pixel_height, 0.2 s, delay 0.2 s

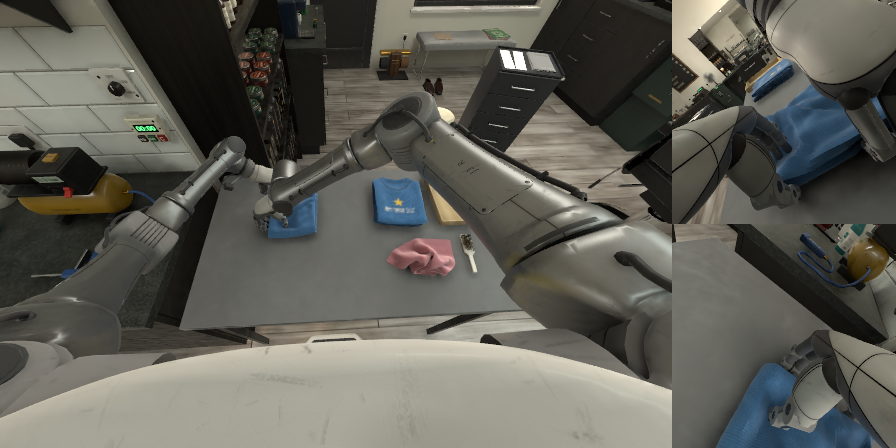R -209 663 414, 15 99 1, -99 15 -5, 42, tips 14 20 134, 25 79 135, 6 76 135, -11 77 131. L -207 662 542, 15 99 1, -99 15 -5, 44, tips 13 -17 134, 25 -77 136, 7 -77 135, -11 -76 132. Base. Camera 683, 0 84 54, 100 0 0

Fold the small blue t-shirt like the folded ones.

R277226016501500496485t501508500i500492500m500492500r500492500 L282198016500500496485t501494500i500510499m500508500r500510500 B500500500
